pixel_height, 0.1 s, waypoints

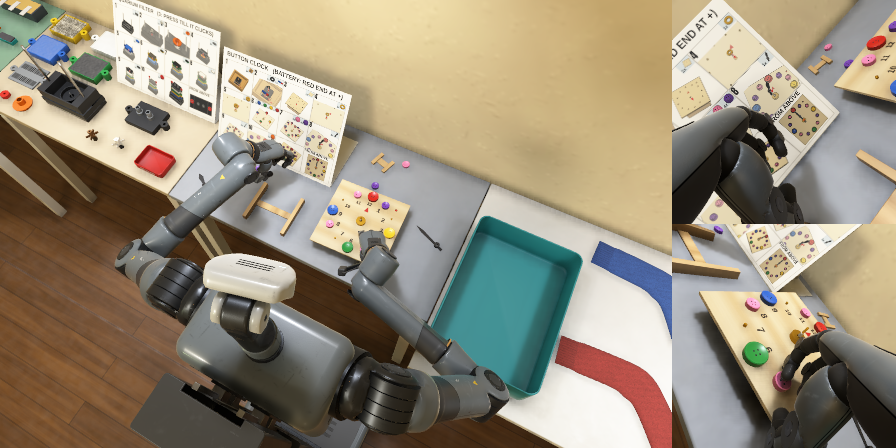R 42 1234 518, -1 100 0, -4 0 100, 18, tips 17 23 107, 26 70 108, 6 43 75, -13 40 67. L -213 1175 765, 0 100 0, -70 0 -71, 18, tips 18 -23 107, 26 -70 109, 6 -44 75, -13 -40 66. Base. Camera 1283, -3 89 45, 100 4 0

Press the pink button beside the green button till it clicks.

R371248089499500500499t500500500i500501501m500500500r500500499 L272168093500529499501t500500500i500500500m500500499r500500500 B500500501
